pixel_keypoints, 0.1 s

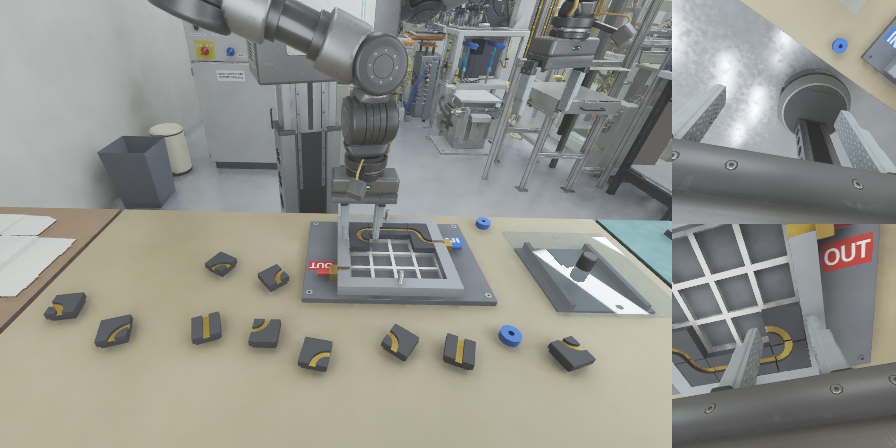R 46 14 613, -2 82 57, -100 -2 -1, 46. L 414 -237 658, -2 82 57, -94 17 -28, 110. Base. Camera 1265, 2 -82 -57

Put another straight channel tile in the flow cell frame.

R526400461541493467502492465 L729221500 B500500500
